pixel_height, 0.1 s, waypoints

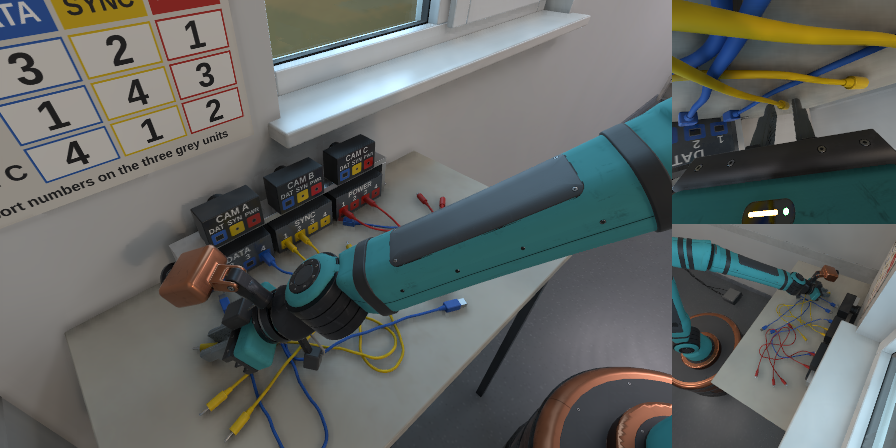R -197 489 284, -80 60 7, -8 0 -100, 23. Camera 506, -2 66 75, 100 3 0

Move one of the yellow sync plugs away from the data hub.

R213343017500500500501
